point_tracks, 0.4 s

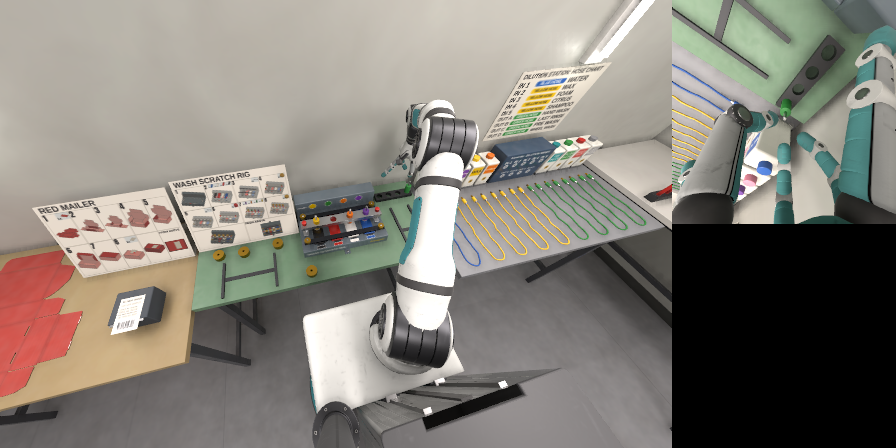R 319 -234 974, 14 55 83, 9 -84 54, 34, tips 0 -25 146, 111 -36 131, 15 20 147, -14 20 147, -113 -37 129. Base. Head -14 54. Camera 837, 0 -58 -81
0: (412.1, 146.3, 0.875)
1: (408.8, 173.6, 0.960)
2: (407.7, 164.8, 0.989)
3: (0.000, -0.025, 0.146)
4: (0.111, -0.036, 0.131)
5: (0.015, 0.020, 0.147)
6: (-0.014, 0.020, 0.147)
7: (-0.113, -0.037, 0.129)
base: (0.000, 0.000, 0.000)
head: (-0.250, 0.950)

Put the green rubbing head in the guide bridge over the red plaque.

0: (414.4, 152.5, 0.933)
1: (411.3, 177.7, 1.017)
2: (411.0, 169.3, 1.045)
4: (0.113, -0.036, 0.129)
7: (-0.113, -0.036, 0.129)
